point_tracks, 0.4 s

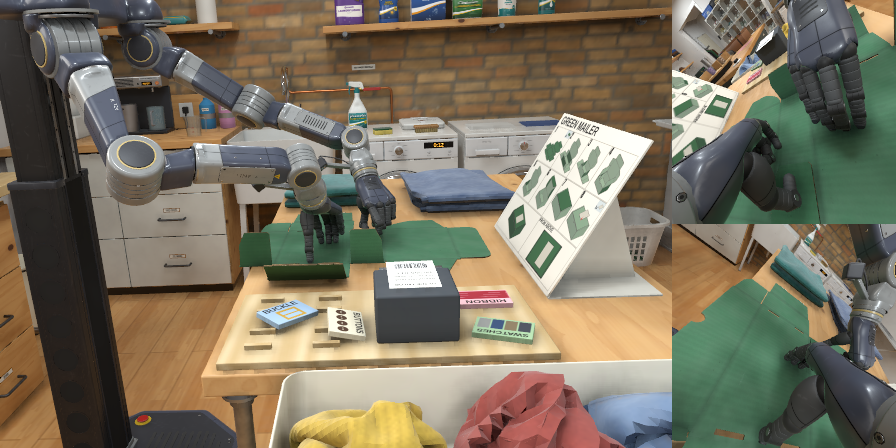R -40 52 1292, 7 95 30, 22 -31 92, 96, tips 15 -13 122, 21 105 124, 4 107 125, -12 107 122, -28 105 102. L 83 28 1374, 7 97 21, -31 -18 93, 25, tips 18 -18 106, 16 -74 107, 7 -43 74, -10 -40 66, -21 -39 59. Base. Camera 1283, -5 -96 -28
0: (312.1, 193.9, 1.256)
1: (309.5, 256.7, 1.239)
2: (322.9, 238.0, 1.346)
3: (0.015, -0.013, 0.122)
4: (0.021, 0.105, 0.124)
5: (0.004, 0.107, 0.125)
6: (-0.012, 0.107, 0.122)
7: (-0.028, 0.105, 0.102)
10: (368.0, 184.0, 1.348)
11: (367.4, 233.2, 1.395)
12: (374.6, 237.1, 1.353)
13: (0.018, -0.018, 0.106)
14: (0.016, -0.074, 0.107)
15: (0.007, -0.043, 0.074)
16: (-0.010, -0.040, 0.066)
17: (-0.021, -0.039, 0.059)
base: (0.000, 0.000, 0.000)

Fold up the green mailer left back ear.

0: (312.4, 200.0, 1.260)
1: (309.6, 262.0, 1.246)
2: (322.5, 244.2, 1.347)
3: (0.017, -0.008, 0.123)
4: (0.021, 0.106, 0.125)
5: (0.002, 0.106, 0.127)
10: (368.5, 182.4, 1.349)
11: (367.9, 231.6, 1.396)
12: (375.0, 235.5, 1.354)
13: (0.019, -0.019, 0.106)
